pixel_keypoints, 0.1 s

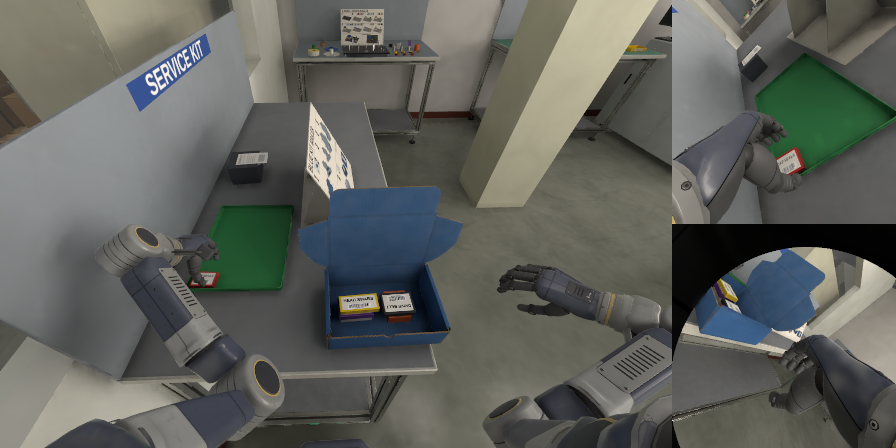R 396 163 595, -29 33 90, -69 -72 4, 44, tips 15 18 125, 21 76 126, 4 77 126, -13 77 122, -27 79 109. L -319 110 666, 1 71 71, -2 71 -71, 61, tips 15 -9 125, 21 -85 126, 4 -85 125, -13 -85 122, -27 -87 109. Base. Camera 1475, 0 -71 -71

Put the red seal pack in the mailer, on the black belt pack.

R734600500685622500666594500t500500500i500500500m500499500r500499500l500500500 L351519532363587526375545531t500501500i500500500m500500500r500500500l499500500
